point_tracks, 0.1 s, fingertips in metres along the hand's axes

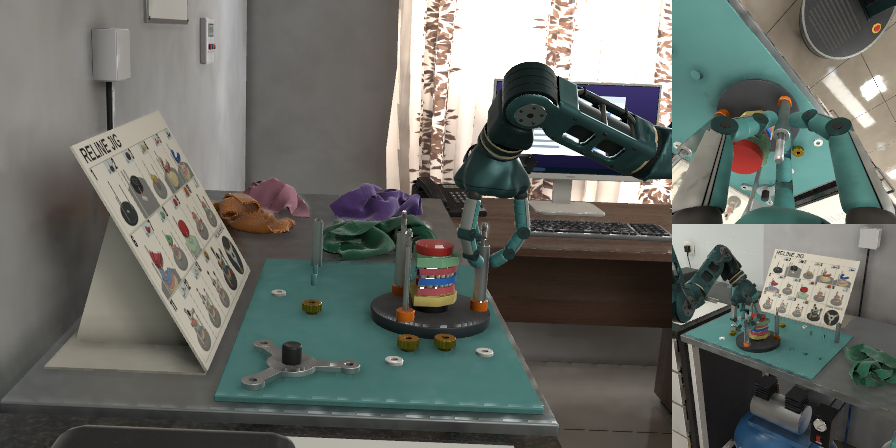R 205 45 1151, -6 96 27, 30 27 -91, 16, tips 0 -18 151, 13 8 150, -13 8 150. Base. Camera 400, 3 -97 -23
0: (491.9, 170.4, 1.119)
1: (476.8, 251.4, 1.167)
2: (488.8, 259.3, 1.135)
3 thumb: (0.000, -0.018, 0.151)
4 index: (0.013, 0.008, 0.150)
5 middle: (-0.013, 0.008, 0.150)
base: (0.000, 0.000, 0.000)

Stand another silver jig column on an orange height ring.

0: (492.4, 163.1, 1.116)
1: (477.6, 244.4, 1.165)
2: (489.1, 252.4, 1.132)
4 index: (0.014, 0.008, 0.150)
5 middle: (-0.014, 0.008, 0.150)
